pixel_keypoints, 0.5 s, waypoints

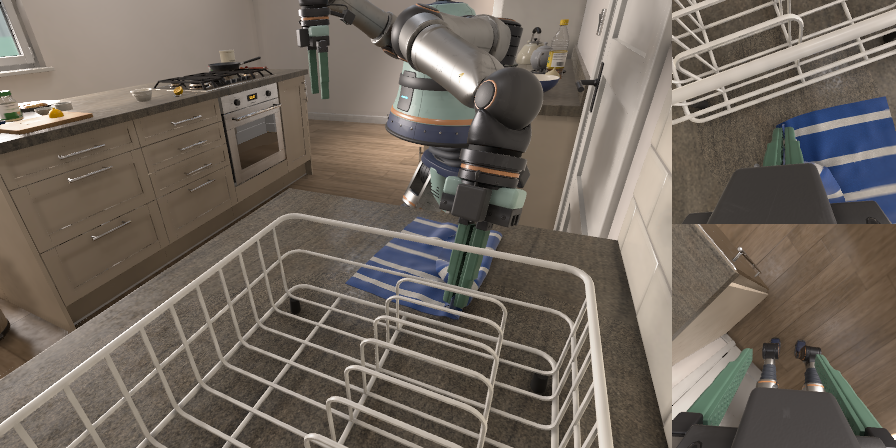R -39 -318 909, 5 88 47, -30 -43 85, 80. L 147 86 462, -17 96 23, -74 -27 61, 2. Camera 1236, -5 -88 -47

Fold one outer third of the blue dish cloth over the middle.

L645461501605595511636615488
